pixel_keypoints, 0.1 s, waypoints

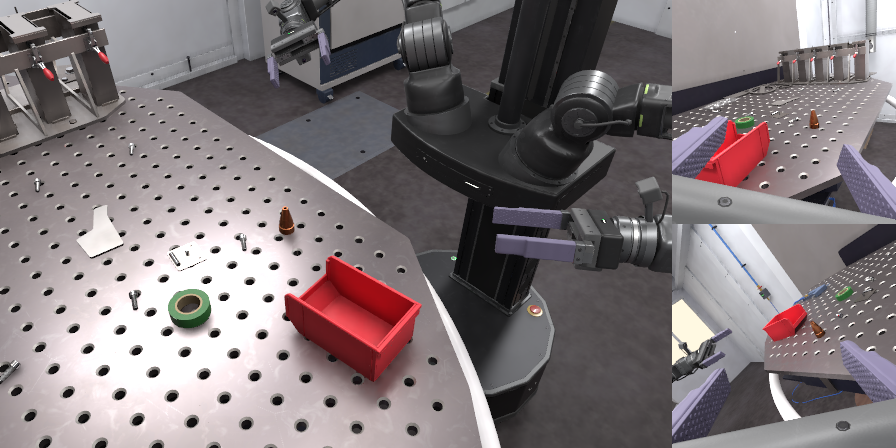R -78 -332 1172, 11 70 -70, -91 36 21, 110. L 239 7 781, -97 -9 21, 23 -33 91, 110. Camera 1600, 0 -76 -65

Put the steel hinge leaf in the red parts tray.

R460229500482255504445281496
